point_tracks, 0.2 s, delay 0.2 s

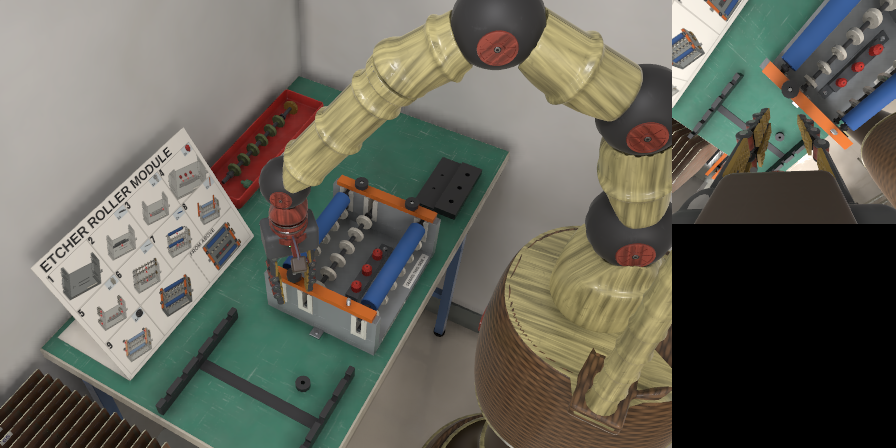R -79 113 1312, 0 64 77, 96 -22 19, 44. Base. Camera 1232, 0 -65 -76
0: (289.4, 243.8, 1.220)
1: (275.6, 288.1, 1.306)
2: (309.1, 280.0, 1.318)
base: (0.000, 0.000, 0.000)

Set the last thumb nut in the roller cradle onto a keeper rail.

0: (290.0, 263.2, 1.196)
1: (277.5, 311.2, 1.276)
2: (307.5, 294.9, 1.299)
